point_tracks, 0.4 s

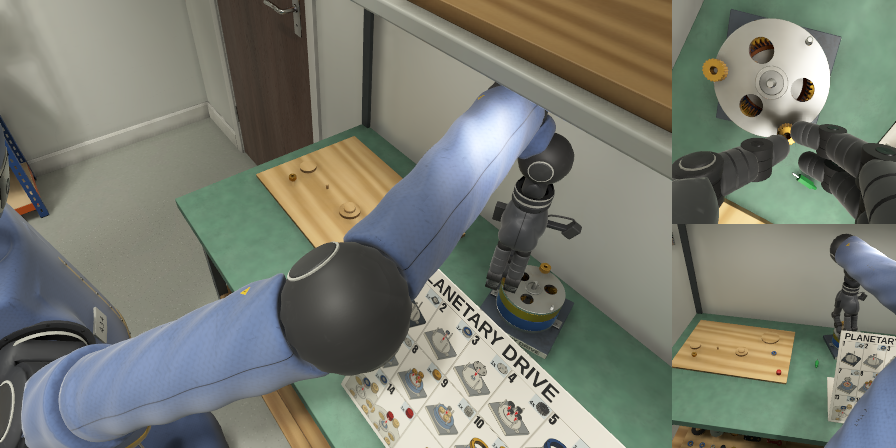R 315 89 927, 2 71 71, -47 63 -62, 4, tips 0 -7 174, 15 15 175, -15 25 178. Base. Camera 844, -2 -71 -71
0: (521.0, 225.5, 0.842)
1: (507.0, 266.8, 0.934)
2: (503.7, 275.7, 0.919)
3: (0.000, -0.007, 0.174)
4: (0.015, 0.015, 0.175)
5: (-0.015, 0.025, 0.178)
base: (0.000, 0.000, 0.000)

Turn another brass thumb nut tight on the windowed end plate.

0: (524.2, 225.5, 0.844)
1: (513.3, 269.9, 0.931)
2: (503.6, 272.3, 0.927)
3: (0.000, -0.004, 0.172)
4: (0.015, 0.005, 0.171)
